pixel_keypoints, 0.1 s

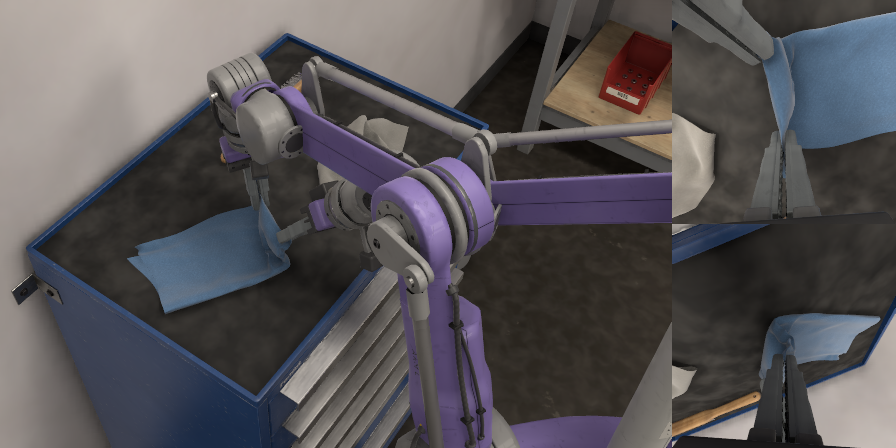R -72 16 1213, -59 27 76, -74 20 -64, 2. L -120 -37 1279, 4 63 77, -94 30 -19, 3. Camera 1974, 2 -64 -77

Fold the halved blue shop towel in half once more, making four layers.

R501481503458513501448517503 L421385508418471506440461508
